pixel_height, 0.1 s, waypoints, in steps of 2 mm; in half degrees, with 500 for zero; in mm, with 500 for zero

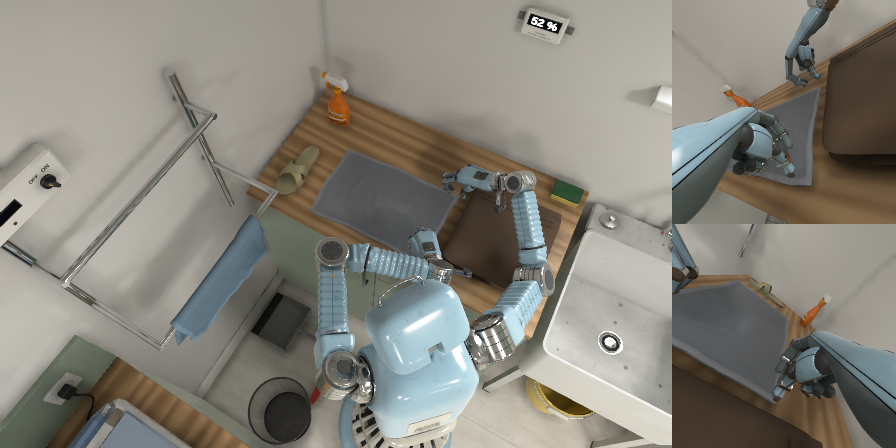R 356 1365 846, 0 100 0, -80 -1 59, 30, tips 16 66 126, 25 112 127, 7 112 127, -9 63 72, -20 61 62. L 227 1365 635, 0 100 0, 9 0 -100, 30, tips 16 -66 127, 26 -112 127, 7 -112 127, -9 -63 72, -21 -60 62. Camera 2327, -4 88 47, 100 4 0

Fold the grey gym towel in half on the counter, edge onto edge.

R454194468500483500499t500499500i500499500m500500500r500500500l501500500 L423252468500500499499t500500500i500501500m500500500r500500500l501500500
